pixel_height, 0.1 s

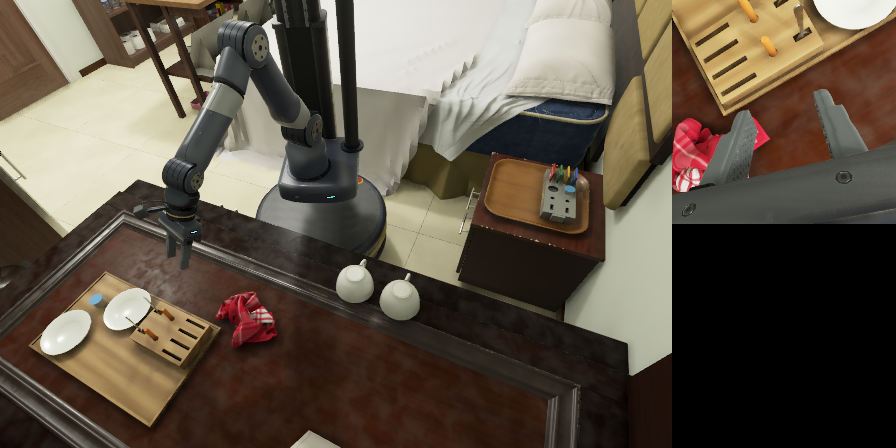R -453 691 513, -32 87 -38, -76 0 65, 49. Base. Camera 996, -6 75 65, 100 8 0

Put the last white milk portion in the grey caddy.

R153264290499512501500 B500500500
